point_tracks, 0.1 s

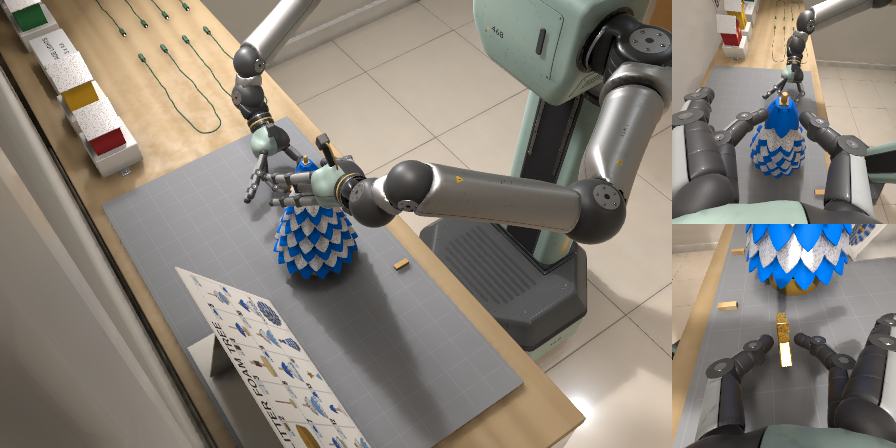R -106 -92 1563, 43 90 -8, -87 39 -29, 23, tips 0 -21 145, 23 100 131, 0 19 146, -23 102 129. L -40 -99 1230, -42 -28 86, 86 -44 28, 35, tips 0 27 145, 23 -82 143, 0 -26 146, -23 -91 139. Base. Camera 1236, -5 -60 -80
0: (267.4, 137.8, 1.573)
1: (297.5, 180.1, 1.570)
2: (281.0, 187.1, 1.557)
3: (0.000, -0.021, 0.145)
4: (0.023, 0.100, 0.131)
5: (0.000, 0.019, 0.146)
6: (-0.023, 0.102, 0.129)
10: (341.2, 184.5, 1.127)
11: (325.9, 162.9, 1.238)
12: (299.9, 175.4, 1.223)
13: (0.000, 0.027, 0.145)
14: (0.023, -0.082, 0.143)
15: (0.000, -0.026, 0.146)
16: (-0.023, -0.091, 0.139)
base: (0.000, 0.000, 0.000)

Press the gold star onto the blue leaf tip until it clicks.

0: (267.5, 137.5, 1.573)
1: (296.2, 180.5, 1.568)
2: (282.5, 186.3, 1.558)
3: (0.000, -0.017, 0.145)
4: (0.023, 0.103, 0.129)
5: (0.000, 0.015, 0.146)
6: (-0.023, 0.103, 0.129)
10: (354.3, 195.5, 1.099)
11: (340.0, 171.2, 1.212)
12: (308.4, 186.6, 1.193)
13: (0.000, 0.032, 0.145)
14: (0.023, -0.096, 0.135)
15: (0.000, -0.031, 0.146)
16: (-0.023, -0.099, 0.133)
